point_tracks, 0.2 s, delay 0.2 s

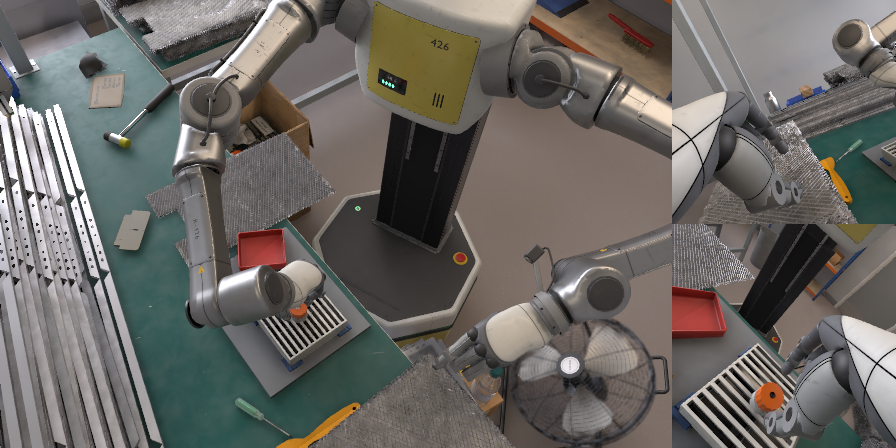R -72 144 1032, -2 58 82, 61 -64 47, 31, tips 13 17 134, 16 83 135, 7 47 80, -11 44 71. L 176 205 850, -54 54 65, 69 -16 71, 22, tips 14 -24 134, 17 -78 136, 7 -47 80, -11 -43 71. Base. Camera 1026, 2 -58 -82
0: (293.9, 267.2, 0.934)
1: (287.3, 309.8, 1.020)
2: (305.2, 290.4, 1.044)
3: (0.013, 0.017, 0.134)
4: (0.016, 0.083, 0.135)
5: (0.007, 0.047, 0.080)
6: (-0.011, 0.044, 0.071)
10: (507.5, 323.5, 0.772)
11: (456.9, 351.9, 0.865)
12: (442.0, 361.0, 0.835)
13: (0.014, -0.024, 0.134)
14: (0.017, -0.078, 0.136)
15: (0.007, -0.047, 0.080)
16: (-0.011, -0.043, 0.071)
base: (0.000, 0.000, 0.000)

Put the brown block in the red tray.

0: (294.5, 266.4, 0.934)
1: (297.6, 312.0, 1.017)
2: (295.2, 287.4, 1.046)
3: (0.013, 0.018, 0.134)
4: (0.017, 0.084, 0.135)
10: (507.4, 322.8, 0.772)
11: (456.8, 351.3, 0.865)
12: (441.8, 360.4, 0.835)
14: (0.017, -0.077, 0.136)
15: (0.006, -0.047, 0.080)
